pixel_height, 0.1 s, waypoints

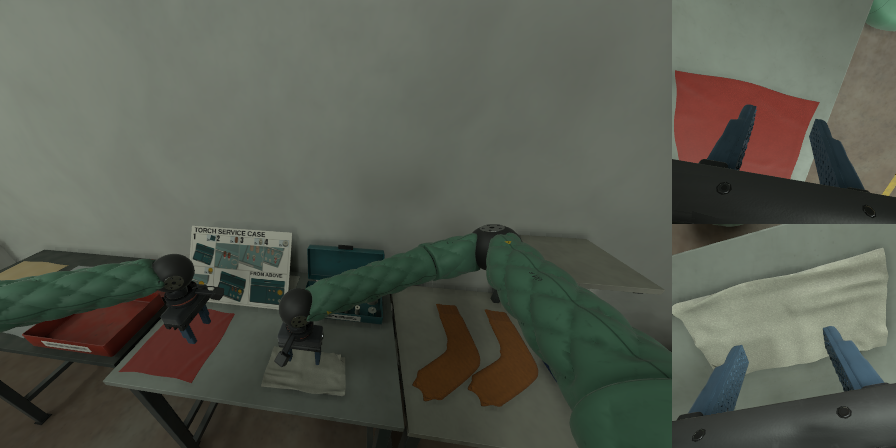R -89 643 368, 0 100 0, -99 0 13, 70. L -382 568 402, 0 100 0, -13 0 -99, 51. Camera 722, 0 49 87, 100 0 0

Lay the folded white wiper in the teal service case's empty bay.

R303358067500500500503 L198328154501500500500
